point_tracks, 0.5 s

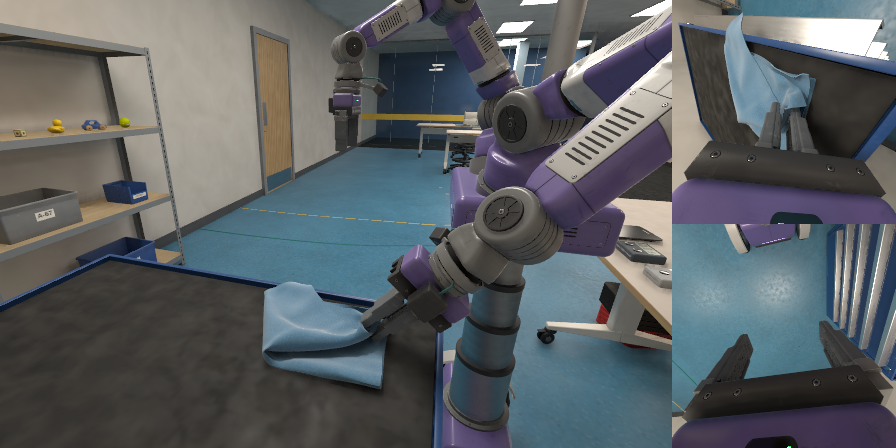R 29 -210 870, 0 94 35, -30 33 -90, 94. L 55 140 464, -65 61 44, 70 72 4, 14. Camera 1277, 0 -94 -35
0: (346.6, 94.0, 0.828)
1: (351.4, 140.7, 0.921)
2: (339.7, 145.8, 0.819)
10: (442.4, 276.4, 0.411)
11: (382.4, 331.3, 0.465)
12: (365.7, 314.3, 0.464)

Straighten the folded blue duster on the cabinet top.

0: (346.5, 94.0, 0.829)
1: (351.3, 140.7, 0.922)
2: (339.6, 145.8, 0.819)
10: (423.6, 256.1, 0.410)
11: (390.1, 328.3, 0.460)
12: (368.7, 315.7, 0.464)
